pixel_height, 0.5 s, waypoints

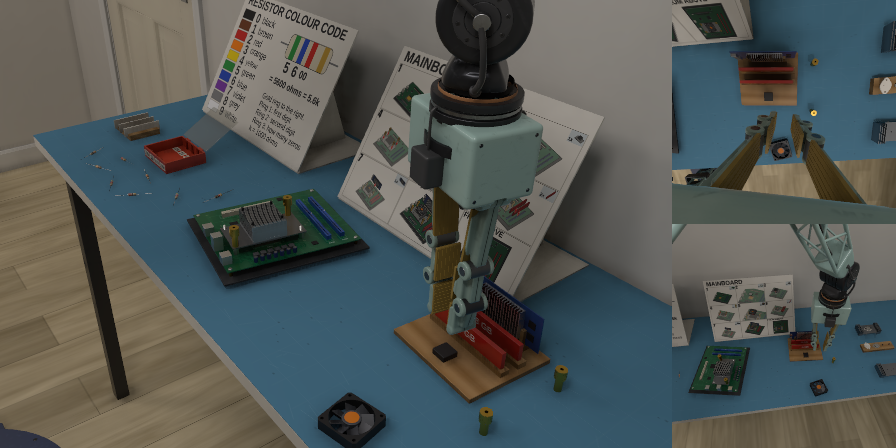R 134 494 651, -1 100 1, 40 1 -92, 30. Camera 632, 0 51 86, 100 0 0

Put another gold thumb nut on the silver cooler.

R488345124499474499500
